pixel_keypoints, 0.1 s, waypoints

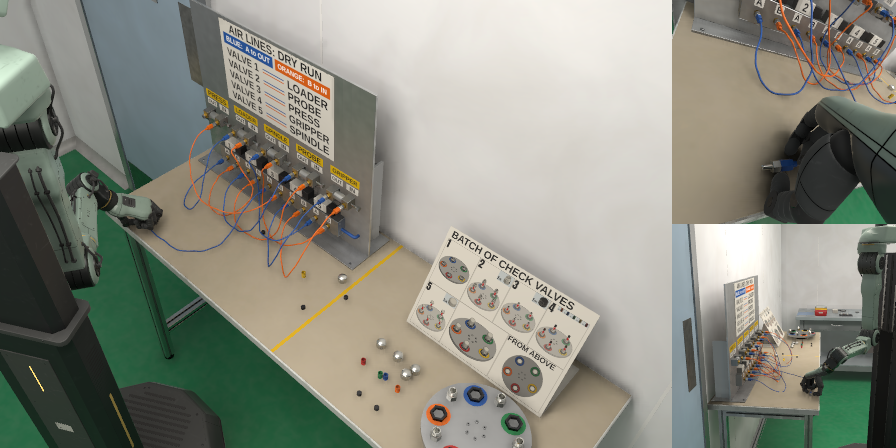R -611 0 2092, -4 58 81, 98 -12 13, 16, tips 23 32 128, 23 81 131, 8 52 89, -13 49 80. Base. Camera 1464, 0 -71 -70

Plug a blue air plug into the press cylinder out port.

R300465501301501501315499501t500500500i500500500m500500500r500500500 B500500500
